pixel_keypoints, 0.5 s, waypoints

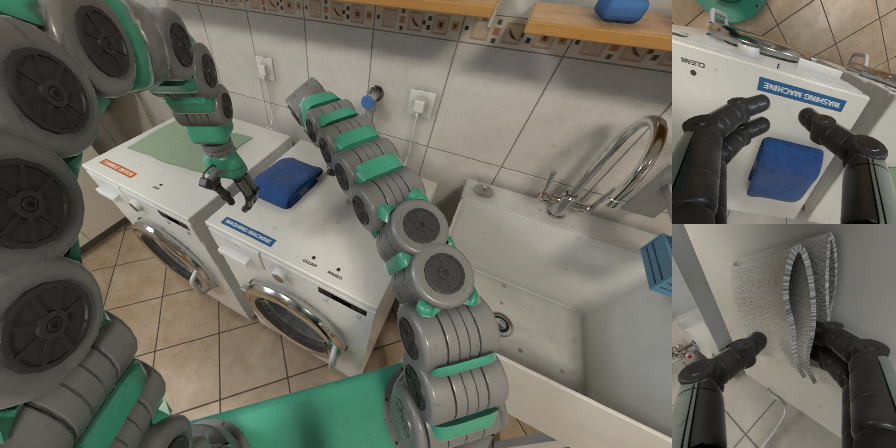R 92 -127 911, 59 70 40, -62 8 78, 30, tips 0 -25 146, 12 23 147, -12 23 147. L -240 -55 666, 0 66 75, -96 -21 18, 26, tips 0 22 145, 12 -21 147, -12 -21 146. Camera 639, 0 -66 -75

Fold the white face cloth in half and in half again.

R499392501523434510510436515t500500500i500501500m500500500 L387405500t500500500i500500500m500500500
